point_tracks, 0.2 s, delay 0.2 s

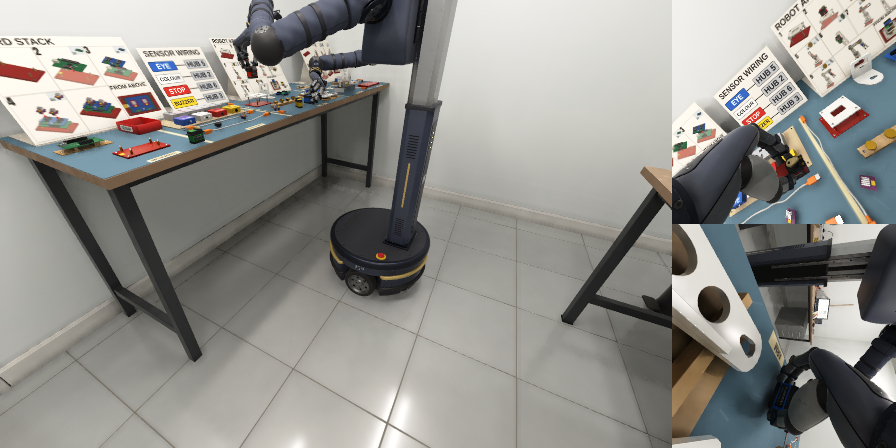R -126 -607 1373, -53 84 -8, 72 40 -56, 36, tips 15 17 125, 23 68 125, 7 68 126, -10 43 56, -22 41 51. L -338 -621 1112, -2 83 55, 88 27 -38, 15, tips 15 -32 124, 24 -61 125, 7 -62 126, -10 -43 56, -22 -42 51. Base. Camera 1127, 2 -83 -55
0: (322.5, 79.5, 1.382)
1: (305.5, 98.2, 1.389)
2: (313.2, 100.0, 1.357)
3: (0.015, 0.017, 0.125)
4: (0.023, 0.068, 0.125)
5: (0.007, 0.068, 0.126)
6: (-0.010, 0.043, 0.056)
7: (-0.022, 0.041, 0.051)
10: (245.2, 30.1, 1.046)
11: (253.3, 67.0, 1.106)
12: (246.6, 66.5, 1.119)
13: (0.015, -0.032, 0.124)
14: (0.024, -0.061, 0.125)
15: (0.007, -0.062, 0.126)
16: (-0.010, -0.043, 0.056)
17: (-0.022, -0.042, 0.051)
base: (0.000, 0.000, 0.000)

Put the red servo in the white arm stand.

0: (322.3, 80.1, 1.383)
1: (304.6, 98.7, 1.393)
2: (313.9, 101.0, 1.355)
3: (0.015, 0.009, 0.124)
4: (0.024, 0.079, 0.125)
5: (0.007, 0.080, 0.126)
6: (-0.010, 0.042, 0.058)
7: (-0.021, 0.041, 0.051)
10: (244.9, 30.1, 1.046)
11: (251.7, 66.9, 1.108)
12: (247.8, 66.6, 1.116)
13: (0.016, -0.051, 0.118)
14: (0.023, -0.052, 0.122)
15: (0.006, -0.053, 0.122)
17: (-0.021, -0.042, 0.051)
base: (0.000, 0.000, 0.001)
